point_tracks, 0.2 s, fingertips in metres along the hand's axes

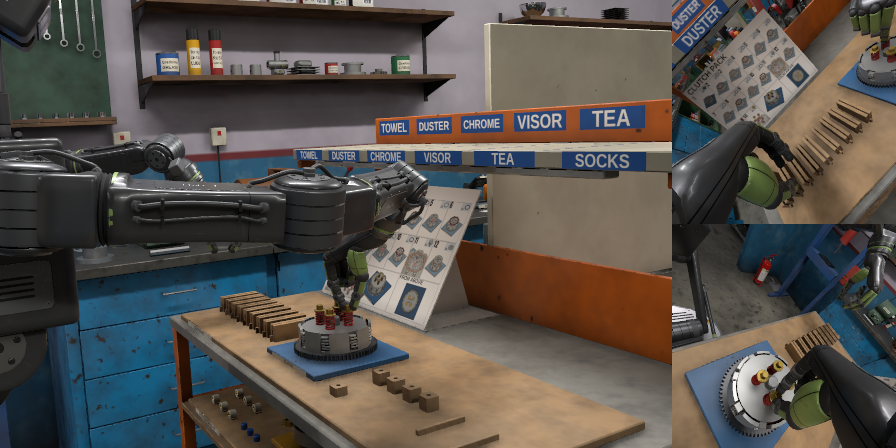R 19 132 1168, 4 99 13, -84 -4 55, 0, tips 15 35 124, 16 55 125, 6 43 71, -10 40 63, -21 40 56. L -231 46 1417, 4 99 12, -97 6 -25, 21, tips 15 -29 125, 24 -65 126, 6 -64 125, -10 -41 66, -21 -39 59. Base. Camera 398, -5 -99 -14
0: (343.3, 230.8, 1.151)
1: (351.4, 301.6, 1.162)
2: (341.4, 300.4, 1.173)
3 thumb: (0.015, 0.035, 0.124)
4 index: (0.016, 0.055, 0.125)
5 middle: (0.006, 0.043, 0.071)
6 ring: (-0.010, 0.040, 0.063)
7 little: (-0.021, 0.040, 0.056)
10: (219.1, 187.1, 1.403)
11: (212.2, 246.2, 1.412)
12: (232.3, 244.8, 1.422)
13 thumb: (0.015, -0.029, 0.125)
14 index: (0.024, -0.065, 0.126)
15 middle: (0.006, -0.064, 0.125)
16 ring: (-0.010, -0.041, 0.066)
17 little: (-0.021, -0.039, 0.059)
base: (0.000, 0.000, 0.000)

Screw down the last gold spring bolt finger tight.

0: (344.0, 231.4, 1.151)
1: (350.3, 302.7, 1.158)
2: (343.7, 300.6, 1.175)
3 thumb: (0.017, 0.051, 0.118)
4 index: (0.019, 0.038, 0.118)
5 middle: (0.006, 0.043, 0.068)
6 ring: (-0.010, 0.040, 0.060)
7 little: (-0.021, 0.040, 0.054)
10: (219.2, 186.9, 1.402)
11: (212.3, 246.1, 1.411)
12: (232.4, 244.6, 1.421)
14 index: (0.024, -0.064, 0.126)
